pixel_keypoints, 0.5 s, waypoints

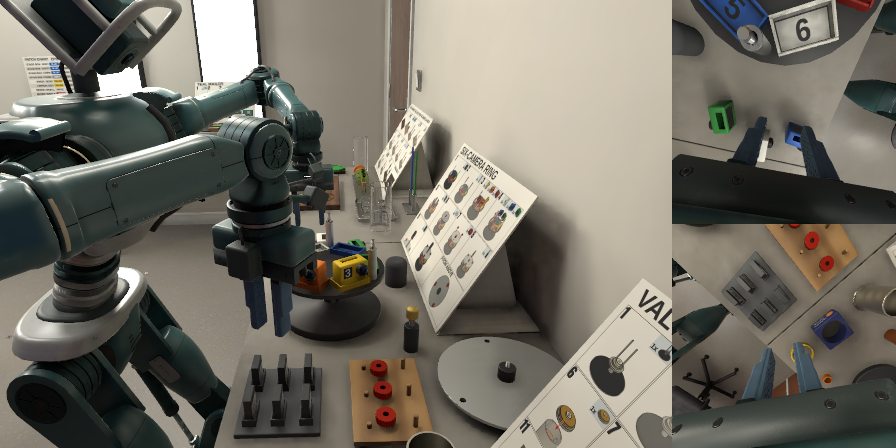R -78 115 541, 2 93 37, 88 16 -46, 24. L -59 -11 1022, 3 93 36, -100 4 -4, 42. Base. Camera 505, -2 -93 -37

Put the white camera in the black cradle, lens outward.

R426504500419635500449649500 L483430624472499619497498621 B500500500
